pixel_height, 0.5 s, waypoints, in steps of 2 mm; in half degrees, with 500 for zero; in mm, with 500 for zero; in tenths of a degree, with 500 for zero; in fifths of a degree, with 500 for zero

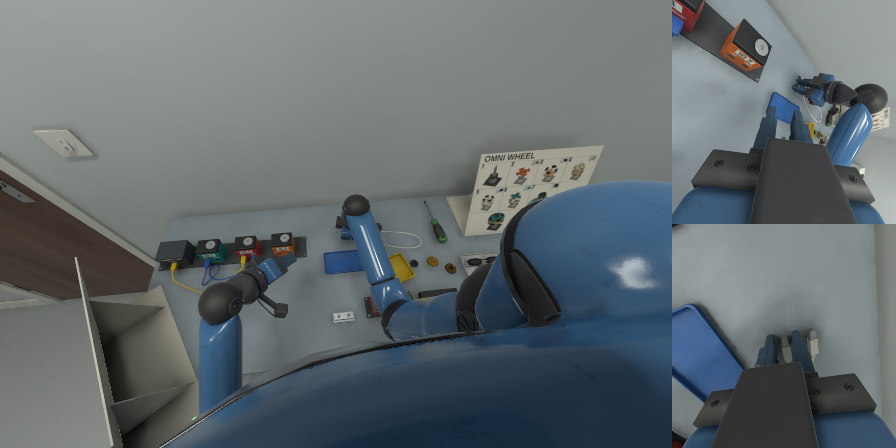R 38 763 463, -9 98 20, 11 -19 98, 23. L -132 597 275, 36 64 67, 72 -65 23, 23. Base. Head -22 56. Camera 1580, 0 83 55, 100 0 0

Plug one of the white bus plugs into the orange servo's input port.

R345233409500500500477 B500500500
